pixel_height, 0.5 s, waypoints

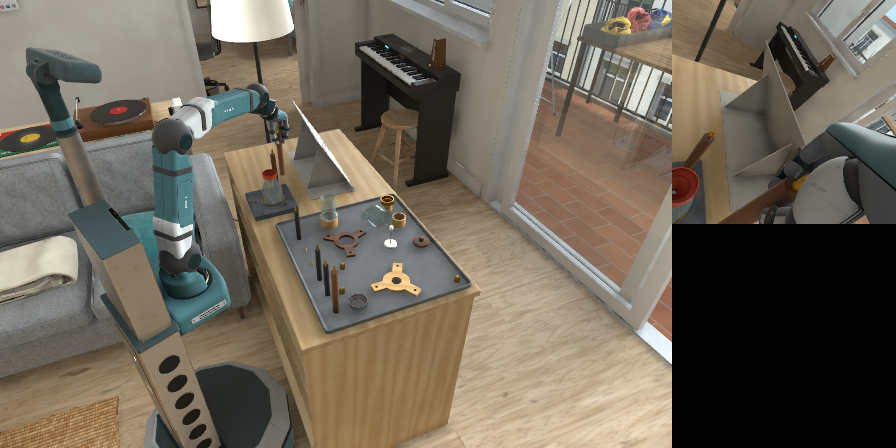R -227 777 1487, 0 100 -1, 46 1 89, 9, tips 15 32 124, 21 60 126, 4 52 125. Base. Camera 1094, -2 62 79, 100 4 0

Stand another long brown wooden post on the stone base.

R280161220502499500491t502517495i499486495m500497499 B500500500
